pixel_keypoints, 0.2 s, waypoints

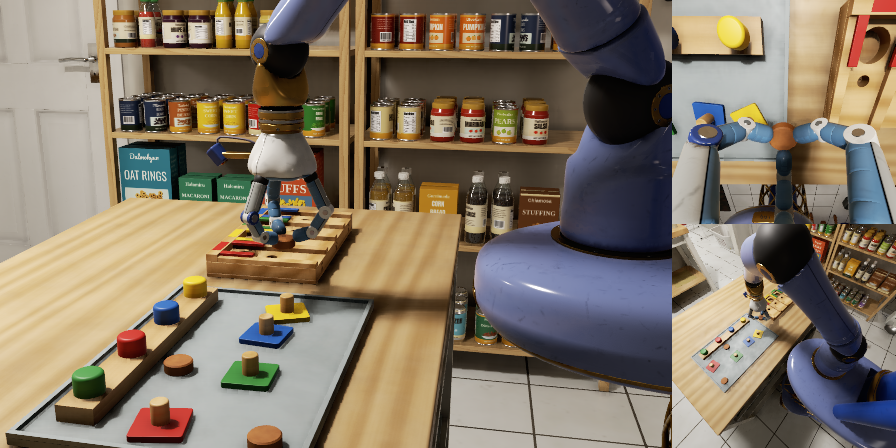R -71 22 999, 0 96 27, 66 -20 72, 25, tips 0 -21 132, 17 10 132, -17 10 132. Base. Camera 384, 0 -96 -27

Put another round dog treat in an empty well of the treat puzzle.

R442382552436510556452503545t500508495i490494493m510493493
